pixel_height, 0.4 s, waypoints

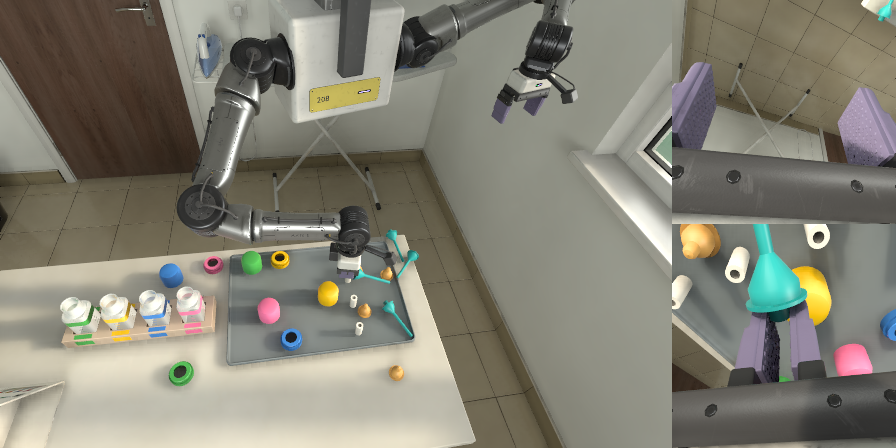R 71 820 550, -2 100 -1, -7 -1 -100, 12. L 478 512 835, 0 100 0, -92 0 -40, 94. Base. Camera 940, 4 76 65, 100 -5 0

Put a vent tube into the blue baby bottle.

R297266163497460534495 L515110429500500500500 B500500500
